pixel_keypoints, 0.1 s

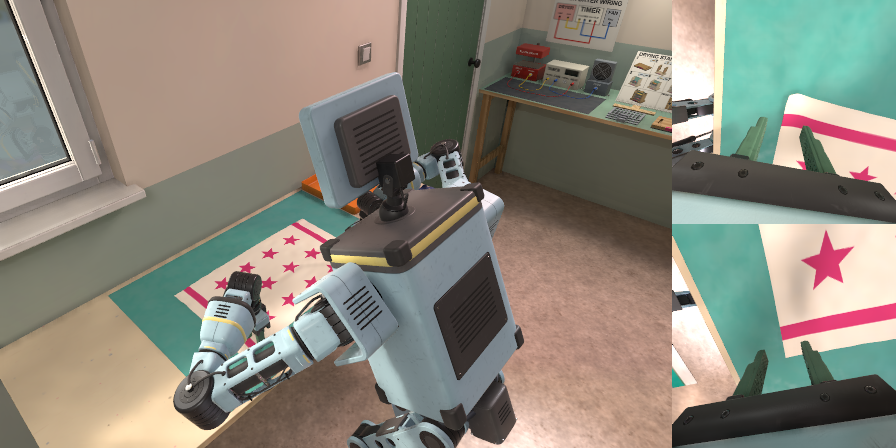R 118 104 1629, 2 81 58, -73 -38 56, 47. L -233 330 1325, 2 81 58, -73 -38 56, 46. Base. Camera 1091, -2 -81 -58

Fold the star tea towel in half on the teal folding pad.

R533508507540555506525543506 L414634508412668507427686507 B500500500
